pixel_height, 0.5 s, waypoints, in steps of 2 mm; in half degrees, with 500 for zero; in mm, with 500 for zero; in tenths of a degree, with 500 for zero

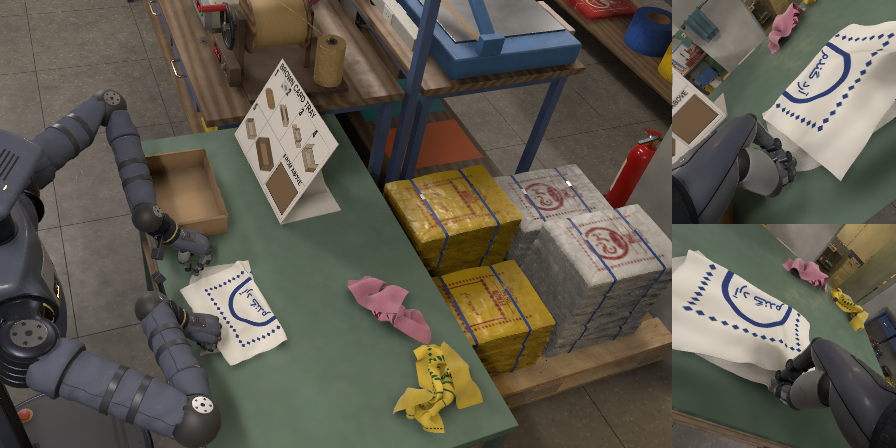R -158 1415 942, 3 100 2, 97 -4 26, 0, tips 16 42 124, 24 48 125, 6 45 125, -10 42 57, -22 42 51. L -209 1416 1167, 4 100 -2, -98 4 -20, 0, tips 15 -33 123, 22 -42 122, 6 -43 123, -10 -42 56, -22 -42 51. Base. Camera 2270, 8 72 69, 99 -11 0

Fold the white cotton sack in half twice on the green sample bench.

R205341429500500500500t502523490i496489495m498491494r500502499l500500500 L197268428500500500500t502483494i498506497m499506496r500499500l501501500
